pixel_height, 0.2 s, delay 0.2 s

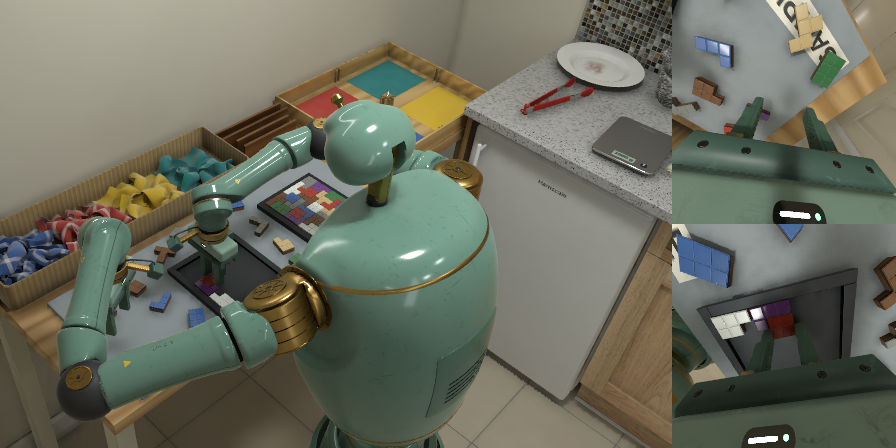R -167 1180 1125, 0 100 0, -73 0 68, 31. L -331 1132 952, 0 100 0, -19 0 -98, 56. Base. Camera 1215, 6 67 74, 100 -9 0

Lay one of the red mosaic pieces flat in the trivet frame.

R212274036500500500511 L117316083 B500500500
